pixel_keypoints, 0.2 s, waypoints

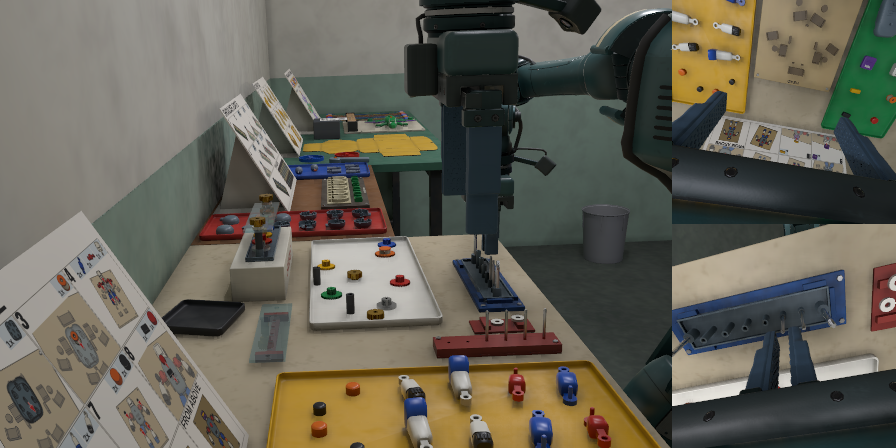R 251 35 1167, 4 97 26, 2 26 -97, 12. L 99 -21 540, 4 97 26, -1 26 -97, 110. Base. Camera 429, -4 -97 -26

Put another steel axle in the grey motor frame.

R653406476649513477654521476 L630213500 B500500500
